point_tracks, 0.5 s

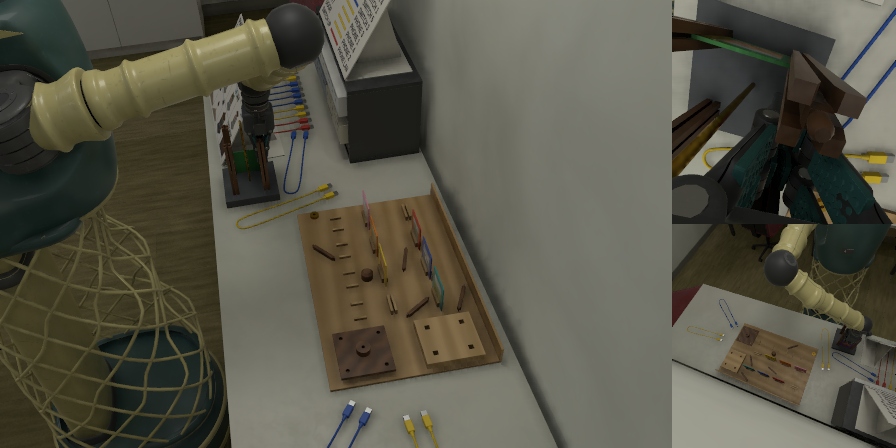R -206 -196 1838, 0 73 68, 98 -13 14, 2. Base. Camera 2068, -5 -72 -70
0: (256.9, 115.6, 1.756)
1: (256.5, 152.6, 1.837)
2: (264.5, 151.6, 1.840)
base: (0.000, 0.000, 0.000)

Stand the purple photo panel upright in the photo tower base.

0: (257.9, 119.1, 1.763)
1: (257.5, 155.7, 1.844)
2: (264.7, 154.9, 1.846)
